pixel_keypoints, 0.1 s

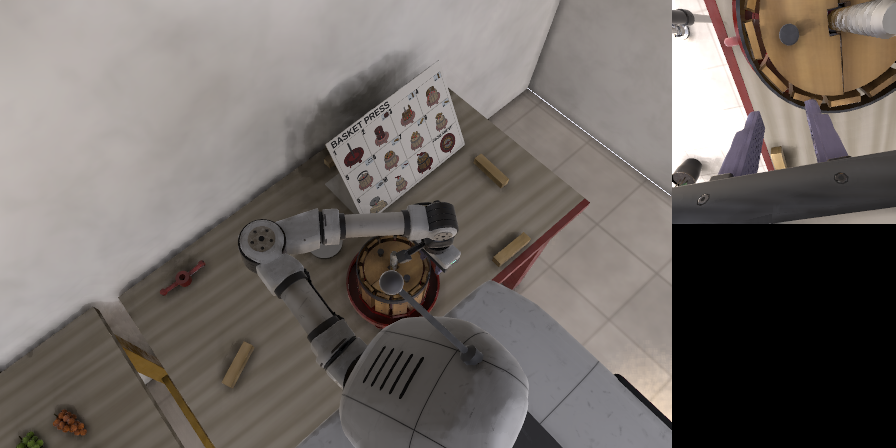R 232 92 1279, 9 44 89, -64 -66 39, 40. Base. Camera 2147, -8 -44 -90

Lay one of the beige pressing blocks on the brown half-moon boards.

R622511512625554511608529511 B500500500
